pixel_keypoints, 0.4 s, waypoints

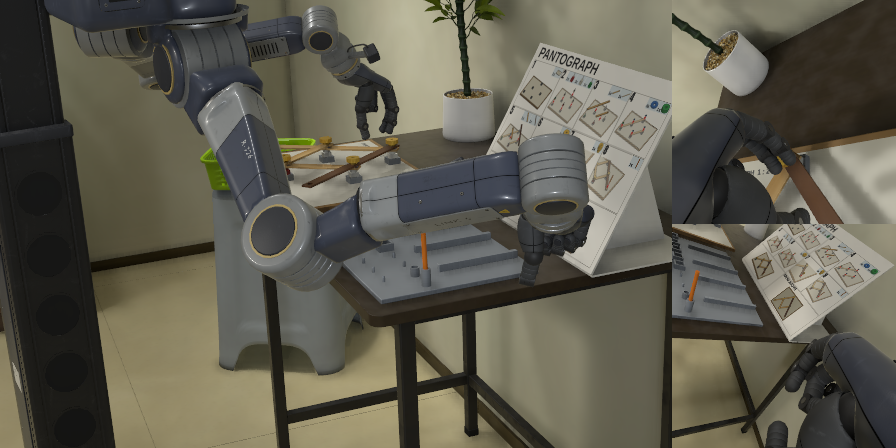R 233 52 1322, -2 80 59, 32 -56 77, 16, tips 18 25 107, 17 69 107, 6 43 74, -10 40 66, -22 39 60. L 77 -181 2139, 6 94 33, -72 27 -64, 39, tips 15 -20 125, 24 -73 126, 6 -74 125, -10 -40 66, -21 -39 60. Base. Camera 629, -6 -94 -33

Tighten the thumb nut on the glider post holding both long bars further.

R708439500692579499697549501t500500500i500500501m500500500r500500499l500501500 L542264507539362503549350511t500500500i500500500m501499501r500500500l500500500 B500500500
